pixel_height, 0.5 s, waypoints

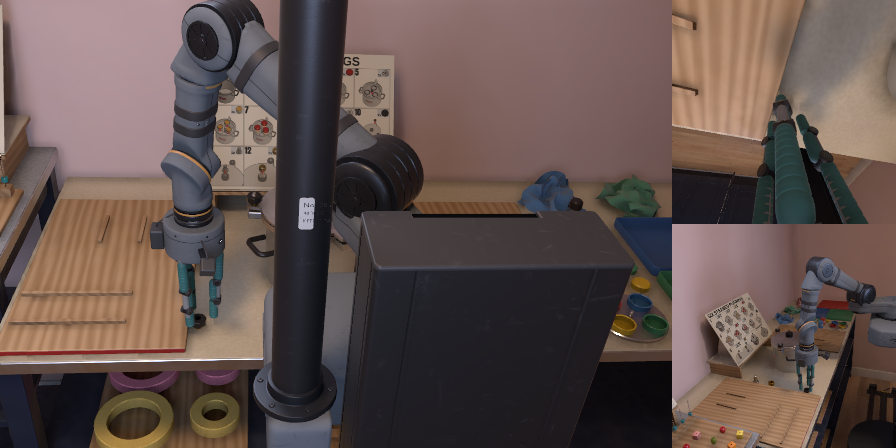R -193 828 983, 0 100 0, 42 0 91, 38. Base. Camera 864, 4 54 84, 100 -7 0

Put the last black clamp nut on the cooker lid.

R197314026 B500500500
